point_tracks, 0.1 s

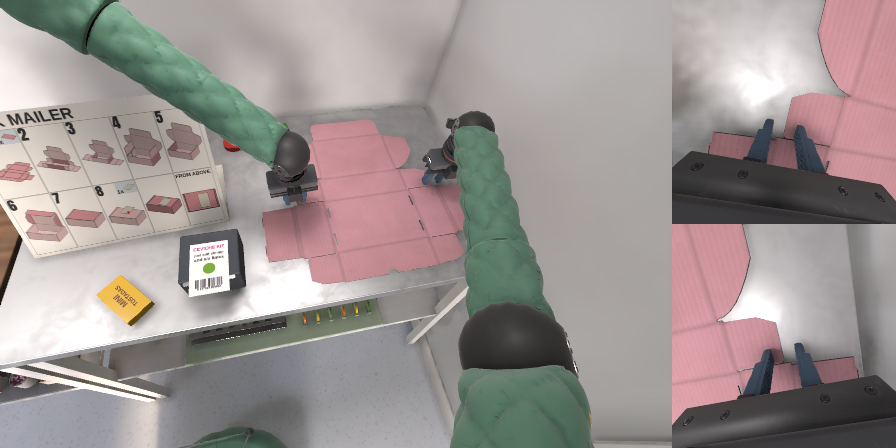R 267 -125 905, -16 37 92, 97 -13 22, 30. L -105 -66 840, -5 35 94, 98 -19 12, 30. Base. Camera 689, 6 -54 -84
0: (452.1, 153.6, 0.795)
1: (422.9, 178.8, 0.900)
2: (439.2, 177.1, 0.910)
10: (290.6, 174.9, 0.727)
11: (303.8, 195.8, 0.843)
12: (284.6, 199.2, 0.837)
base: (0.000, 0.000, 0.000)

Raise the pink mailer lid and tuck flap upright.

0: (453.7, 161.9, 0.788)
1: (424.2, 186.5, 0.892)
2: (440.6, 184.6, 0.903)
10: (290.8, 183.7, 0.720)
11: (303.9, 203.9, 0.835)
12: (284.6, 207.3, 0.829)
